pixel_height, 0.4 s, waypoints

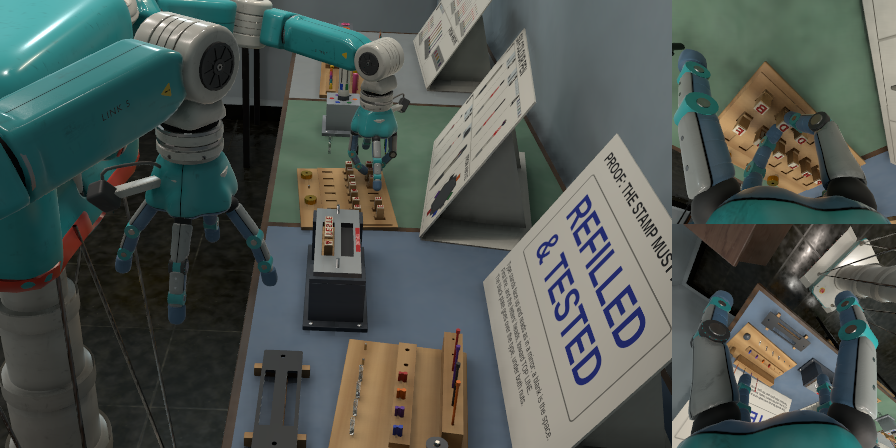R -118 427 659, 0 100 0, 9 0 100, 126, tips 0 -73 123, 72 0 123, 0 72 123, -72 0 123. L 96 643 1364, 0 100 0, 100 0 8, 7, tips 0 10 123, 91 0 113, 0 -11 122, -91 0 112. Base. Camera 678, 2 49 87, 100 -5 0

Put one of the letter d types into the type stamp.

R195268251 L370162047500500500493t500491495i493500505m500512493r508500505 B500500500
